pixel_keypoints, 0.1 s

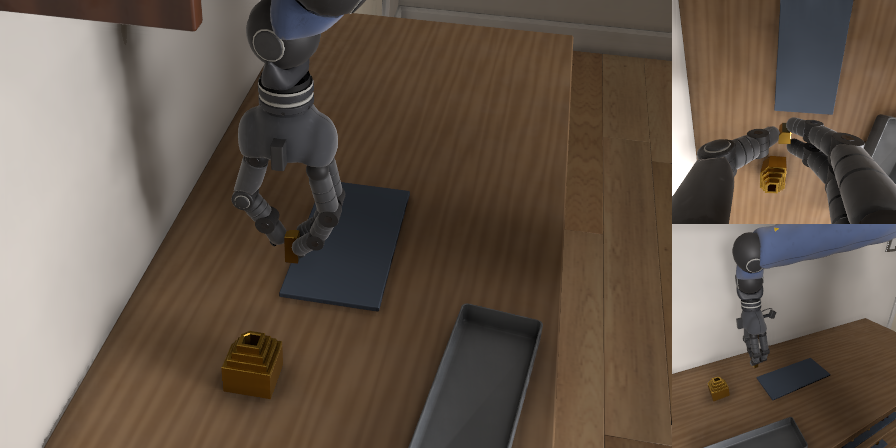R -53 9 1165, 0 79 61, 98 12 -16, 8, tips 0 -17 176, 15 13 178, -15 15 178. Camera 833, 1 -79 -61

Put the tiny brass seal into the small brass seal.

R443404477437530478454534479t500505497i500495498m500496498
